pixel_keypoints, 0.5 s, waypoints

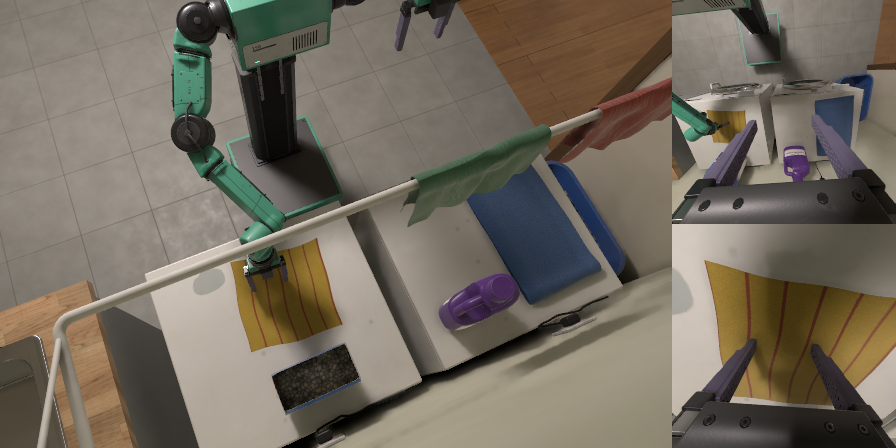R -186 164 1399, 3 55 84, 94 -30 17, 80. L 170 -382 1023, -6 34 94, 92 -36 18, 80. Camera 2245, 6 -34 -94

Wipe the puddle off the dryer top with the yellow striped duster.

R397557500390602495424581496 L595155500
